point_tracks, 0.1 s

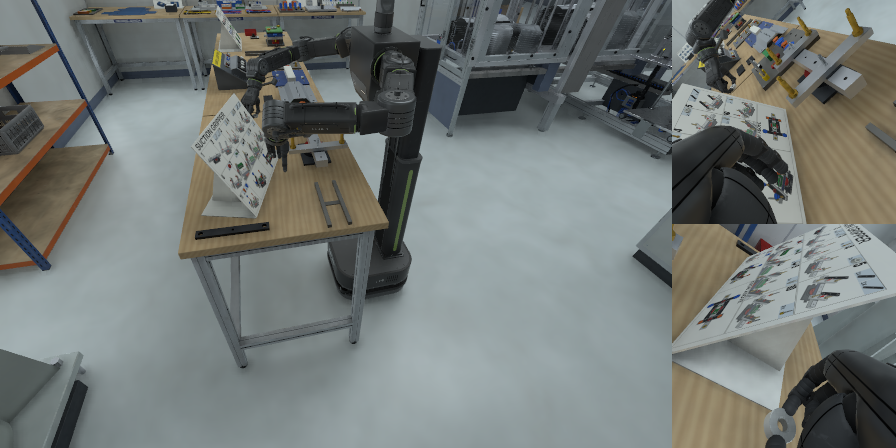R -352 -463 1362, -3 74 67, -32 63 -71, 10, tips 14 23 91, 15 54 92, 5 38 54, -8 35 49, -18 34 44. L -159 -190 950, -2 74 67, 23 66 -72, 64, tips 12 -1 105, 17 -77 105, 4 -77 105, -11 -78 102, -23 -79 90. Base. Camera 1595, 2 -74 -67
0: (249.6, 87.8, 1.282)
1: (255.6, 115.0, 1.373)
2: (252.1, 117.6, 1.352)
3: (0.014, 0.023, 0.091)
4: (0.015, 0.054, 0.092)
5: (0.005, 0.038, 0.054)
6: (-0.008, 0.035, 0.049)
7: (-0.018, 0.034, 0.044)
10: (278.7, 122.4, 0.869)
11: (284.1, 167.7, 0.920)
12: (281.0, 153.4, 0.980)
13: (0.012, -0.001, 0.105)
14: (0.017, -0.077, 0.105)
15: (0.004, -0.077, 0.105)
16: (-0.011, -0.078, 0.102)
17: (-0.023, -0.079, 0.090)
base: (0.000, 0.000, 0.000)

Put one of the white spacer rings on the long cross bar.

0: (259.0, 80.0, 1.256)
1: (264.0, 108.6, 1.344)
2: (262.2, 110.4, 1.329)
3: (0.014, 0.025, 0.089)
4: (0.015, 0.049, 0.090)
6: (-0.008, 0.035, 0.048)
10: (278.6, 122.4, 0.869)
11: (284.1, 167.7, 0.920)
12: (281.0, 153.4, 0.980)
13: (0.013, -0.001, 0.105)
14: (0.017, -0.078, 0.105)
17: (-0.023, -0.079, 0.091)
